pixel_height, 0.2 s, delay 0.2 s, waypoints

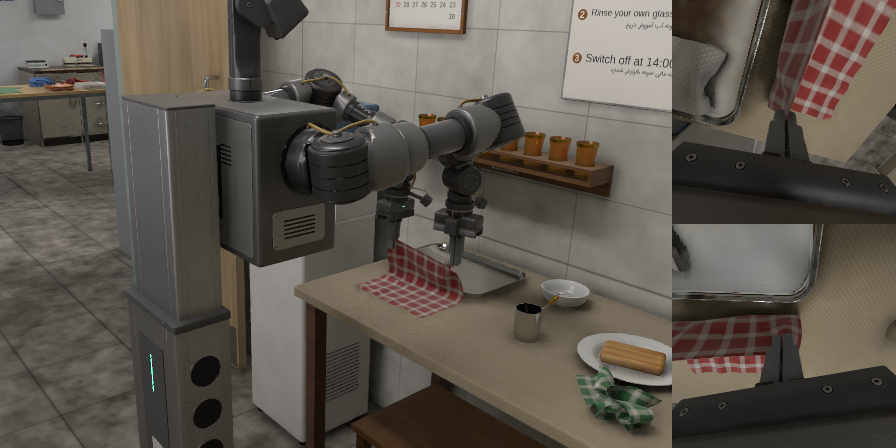R 307 580 1530, 0 100 0, 81 0 -58, 1. L 161 587 1662, -4 100 -6, -66 -7 -74, 2. Base. Camera 689, 1 31 95, 100 -2 0

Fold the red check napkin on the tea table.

R445264102500499500499 L384246097511504488503 B500500501
